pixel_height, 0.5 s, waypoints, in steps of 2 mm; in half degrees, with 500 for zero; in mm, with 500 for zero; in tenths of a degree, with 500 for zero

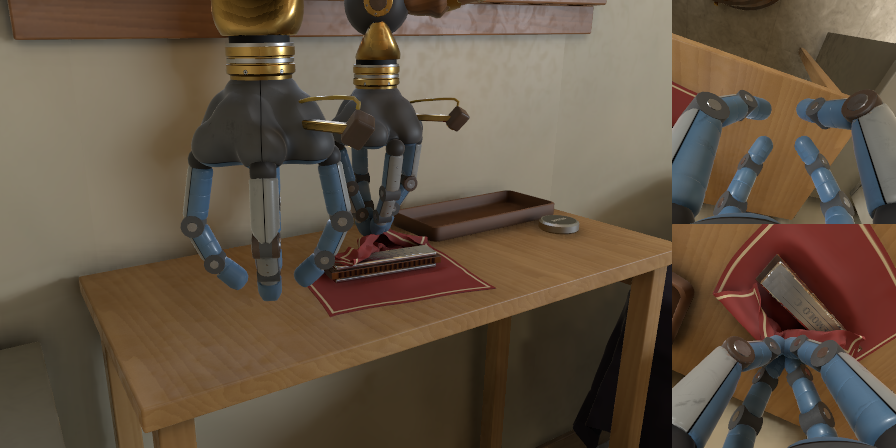R 51 238 797, 0 100 0, -93 0 -36, 2, tips 0 -10 180, 8 1 180, -1 12 184, -11 3 180. L -66 210 539, 0 100 0, 8 0 -100, 44, tips 0 32 178, 32 0 179, 0 -32 179, -31 0 179. Base. Camera 1059, 0 29 96, 100 1 0

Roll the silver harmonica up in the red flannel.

R383202425500500500498t500519488i477499484m501467480r527498483 L270268425500500500501t500500500i500500500m500500500r500500500 B500500500
